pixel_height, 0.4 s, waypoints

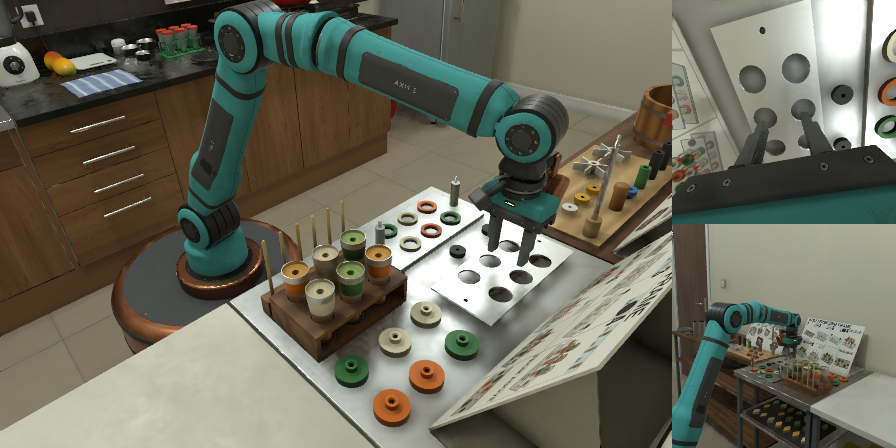R 268 512 644, 0 100 0, -66 0 75, 46. Camera 570, -3 56 83, 100 5 0

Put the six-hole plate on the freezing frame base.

R504265023
